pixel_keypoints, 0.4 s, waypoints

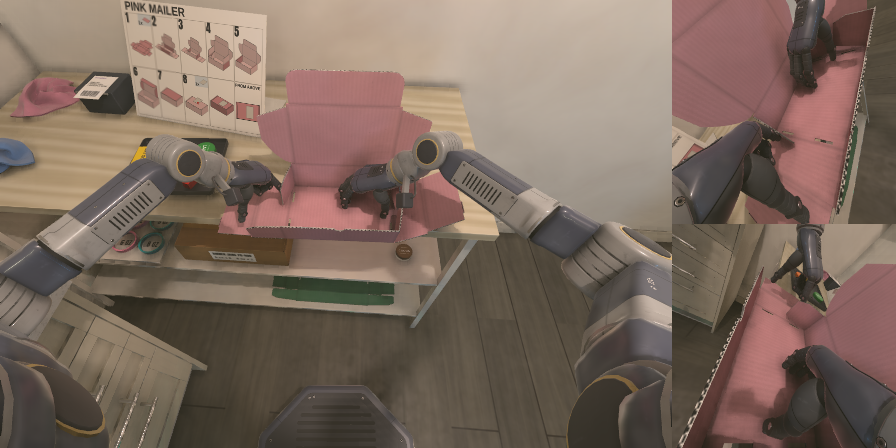R 67 -37 729, -1 56 83, -93 -30 19, 78, tips 15 0 124, 21 94 126, 4 92 125, -13 94 121, -28 95 107. L -170 -48 709, 0 57 82, -70 59 -41, 72, tips 15 12 123, 15 -105 124, 6 -44 74, -10 -40 66, -22 -39 60. Base. Head 0 55. Camera 595, 0 -57 -82

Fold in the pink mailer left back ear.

R532430518549490513507473516t500501500i500500500m499508502r500500500l500501500 L450414531440486524471451527t501500500i501500500m500500500r500500500l500500500 B500500500
